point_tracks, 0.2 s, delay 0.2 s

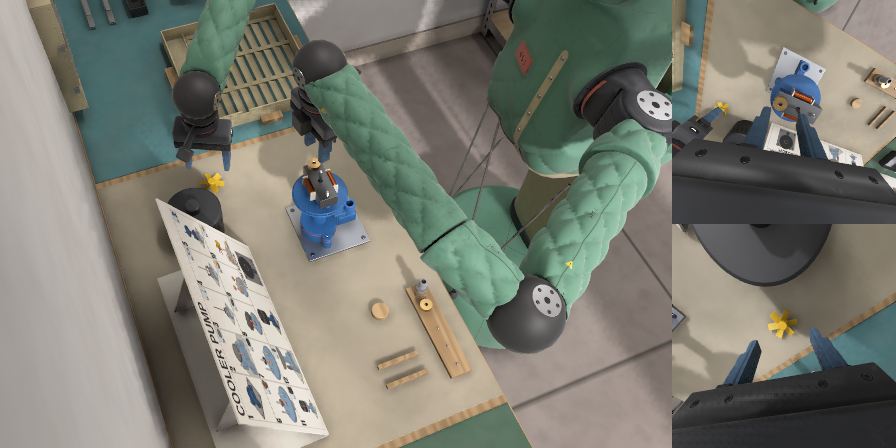R -268 -128 1521, -5 53 85, -100 -7 -2, 68. L -35 -141 1345, -4 53 85, 56 72 -42, 37. Base. Camera 1306, 5 -53 -85
0: (200.8, 124.8, 1.419)
1: (227.9, 163.2, 1.522)
2: (185.8, 160.4, 1.520)
10: (317.5, 103.4, 1.244)
11: (324.4, 157.0, 1.334)
12: (307.7, 136.3, 1.357)
base: (0.000, 0.000, 0.000)

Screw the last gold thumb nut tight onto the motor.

0: (200.9, 125.2, 1.419)
1: (228.0, 163.5, 1.521)
2: (185.8, 160.7, 1.520)
10: (350.3, 126.0, 1.213)
11: (358.4, 177.3, 1.306)
12: (334.0, 160.6, 1.323)
